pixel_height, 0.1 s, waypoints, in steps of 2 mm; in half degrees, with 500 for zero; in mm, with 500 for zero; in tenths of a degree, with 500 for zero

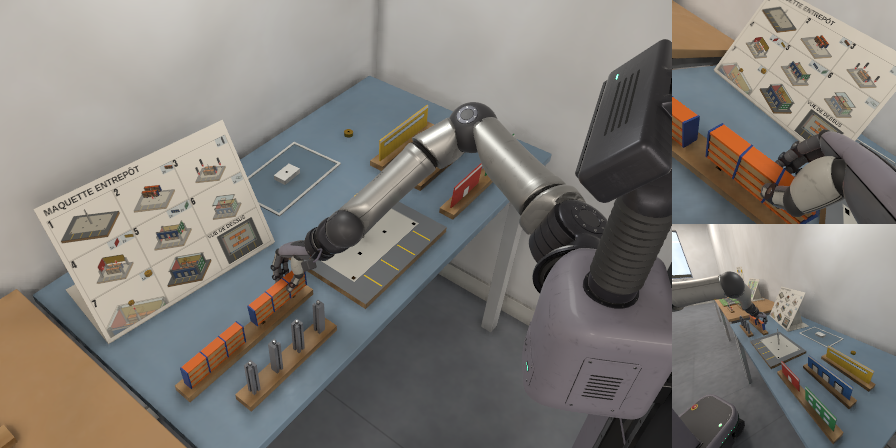R -112 992 865, -22 94 -26, -76 0 66, 15, tips 13 25 104, 17 53 105, 3 53 105, -11 53 102. Base. Camera 1809, -1 69 72, 100 1 0

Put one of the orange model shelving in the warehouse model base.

R288270419500499500485t501517494i500490497m500497499r500499500 B500500500
